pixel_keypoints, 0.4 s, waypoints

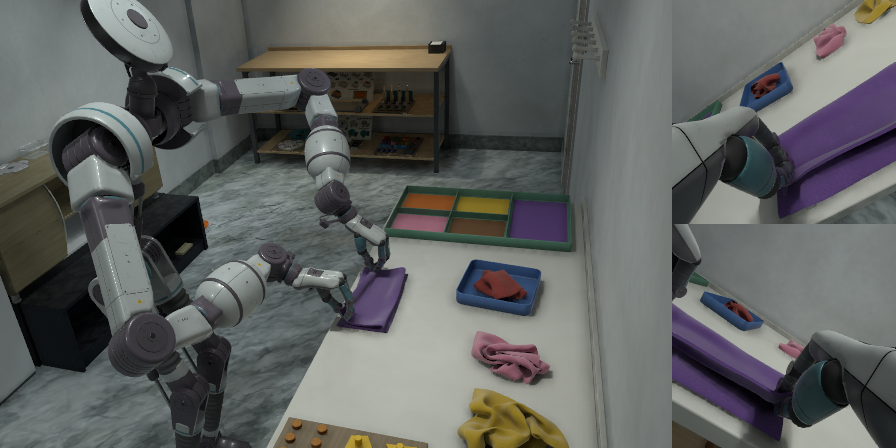R 29 240 1688, 49 83 28, 82 -33 -46, 0, tips 20 49 153, 31 64 155, 5 61 154. L 117 131 1893, 11 89 45, -95 -3 30, 0, tips 24 -58 151, 30 -67 153, 6 -61 154. Base. Camera 1024, -7 -89 -45

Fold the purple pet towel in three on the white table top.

R487576500506629500512626500t505533485i497479490m501489494 L533511501t501477489i499513495m501508495 B500500500
